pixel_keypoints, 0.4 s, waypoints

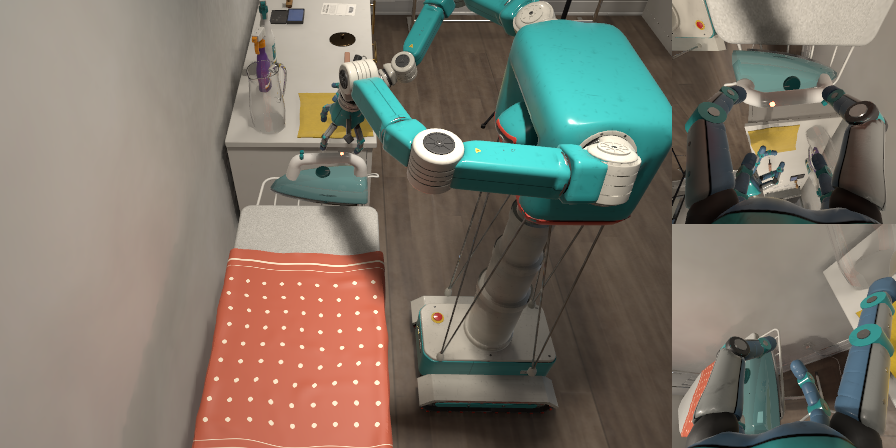R 9 -351 1553, -88 46 13, 40 56 73, 27, tips 0 -20 123, 96 0 109, 0 20 123, -96 0 109. L 11 -225 1329, -17 43 89, -71 57 -41, 105, tips 0 59 123, 59 0 124, 0 -59 124, -59 0 123. Camera 1944, -1 -66 -75

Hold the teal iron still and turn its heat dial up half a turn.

done
